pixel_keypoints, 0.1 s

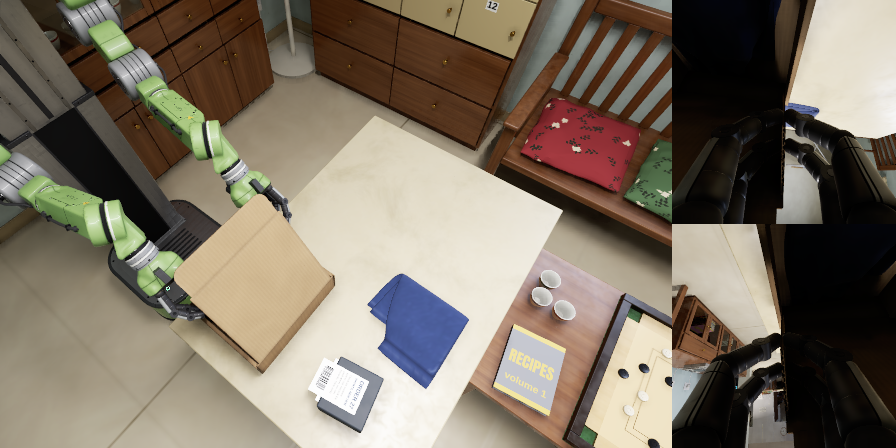R -293 181 828, 54 73 42, 66 -68 32, 0, tips 18 -8 147, 18 6 146, -18 8 146, -18 -7 146. L -136 2 930, 55 72 43, 54 -70 47, 0, tips 18 6 146, 18 -8 146, -18 -8 147, -18 6 146. Base. Camera 995, -2 -51 -86

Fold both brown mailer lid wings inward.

R322567523358630513368616515t500510495i501486493m501486493r501512494 L408446520444496512439505512t500490495i500511495m500517492r500488495 B500500500
